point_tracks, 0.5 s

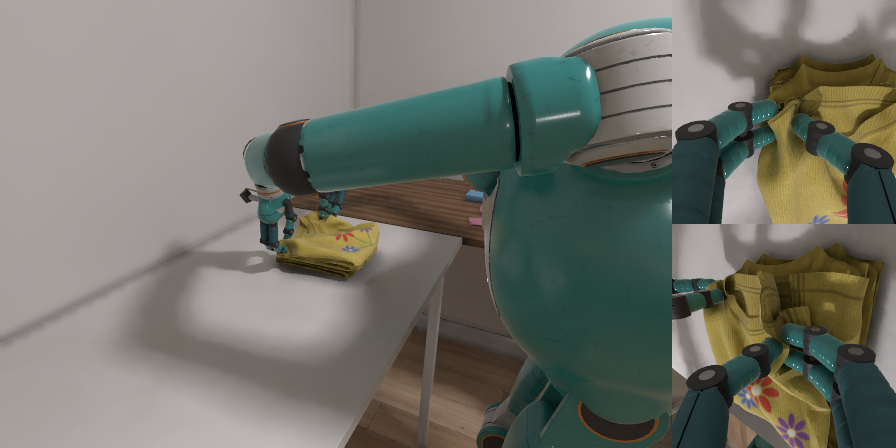R -28 -24 1021, -34 93 -14, 33 26 91, 0, tips 0 -9 146, 12 5 147, -12 6 148. L -121 41 930, 8 74 67, 47 -62 63, 11, tips 0 15 145, 12 -13 146, -12 -14 146. Base. Camera 1229, -1 -93 -37
0: (340.0, 170.2, 1.038)
1: (322.4, 212.2, 1.012)
2: (325.2, 214.4, 1.030)
3: (0.000, -0.009, 0.146)
4: (0.012, 0.005, 0.147)
5: (-0.012, 0.006, 0.148)
10: (272.8, 200.4, 0.850)
11: (286.2, 236.6, 0.940)
12: (278.8, 245.3, 0.920)
13: (0.000, 0.015, 0.145)
14: (0.012, -0.013, 0.146)
15: (-0.012, -0.014, 0.146)
base: (0.000, 0.000, 0.000)

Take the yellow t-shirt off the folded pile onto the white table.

0: (340.1, 170.2, 1.038)
1: (322.4, 212.2, 1.012)
2: (325.2, 214.4, 1.030)
3: (0.000, 0.017, 0.132)
4: (0.012, -0.013, 0.137)
5: (-0.012, -0.015, 0.137)
10: (272.7, 200.6, 0.850)
11: (288.2, 234.0, 0.945)
12: (278.4, 246.1, 0.920)
13: (0.000, 0.021, 0.146)
14: (0.012, -0.018, 0.147)
15: (-0.012, -0.018, 0.147)
